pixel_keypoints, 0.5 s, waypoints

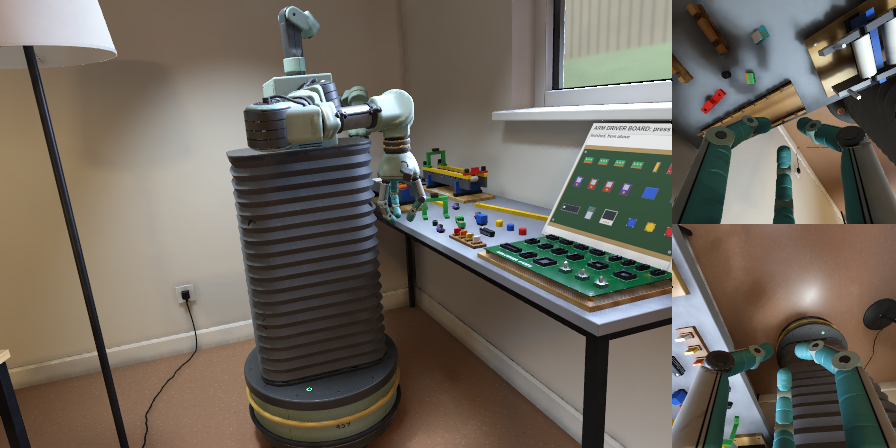R 150 -21 1083, 9 95 31, -92 -4 40, 30, tips 0 -23 147, 20 12 147, -20 12 147. L 102 -280 1933, 6 94 33, 29 30 -91, 35, tips 0 26 147, 22 -13 147, -22 -13 147. Base. Camera 1093, -10 -97 -24

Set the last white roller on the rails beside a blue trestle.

R560410500574486499552485501i500500500m500500500 L509361577512402583508399575t500501500i500500500m500500500 B500500500
